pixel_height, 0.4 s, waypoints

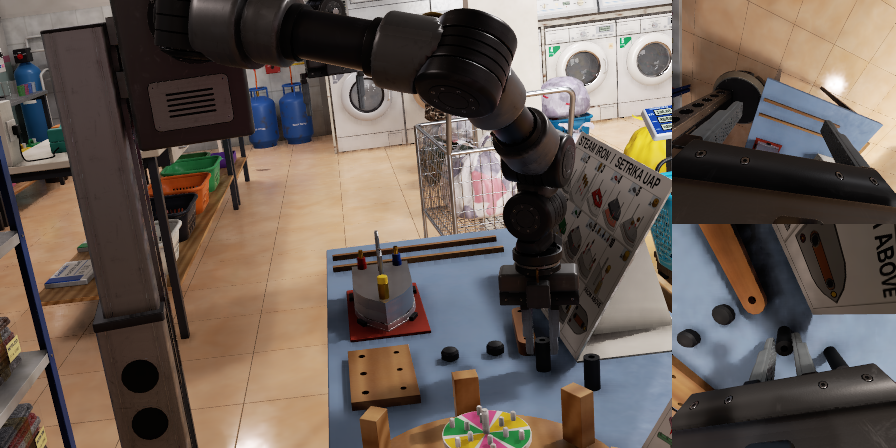R 243 541 1084, 0 100 0, 97 0 -26, 23. L -32 254 1805, 0 100 0, 99 0 17, 110. Base. Camera 582, -3 28 96, 99 12 0

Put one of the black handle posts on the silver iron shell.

R539335054500500500492 L334106328500500500500 B500500500
